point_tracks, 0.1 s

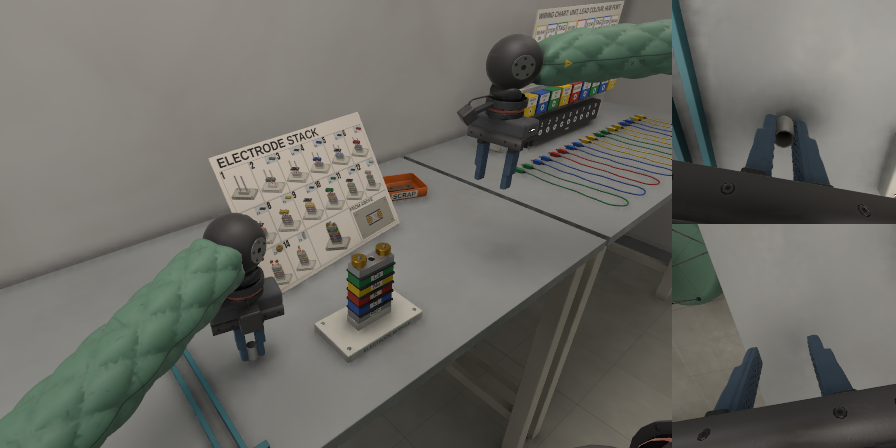R 300 -89 816, 2 86 51, -61 -39 69, 46. L -139 208 706, 2 86 51, 91 -22 34, 16. Camera 561, -2 -86 -51
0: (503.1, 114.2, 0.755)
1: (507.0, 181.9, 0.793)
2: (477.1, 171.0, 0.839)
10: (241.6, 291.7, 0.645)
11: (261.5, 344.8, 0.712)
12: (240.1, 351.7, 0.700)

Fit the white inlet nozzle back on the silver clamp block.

0: (503.1, 114.2, 0.755)
1: (506.9, 182.0, 0.793)
2: (477.1, 171.0, 0.839)
10: (241.3, 287.7, 0.642)
11: (256.5, 342.8, 0.706)
12: (244.7, 346.9, 0.699)
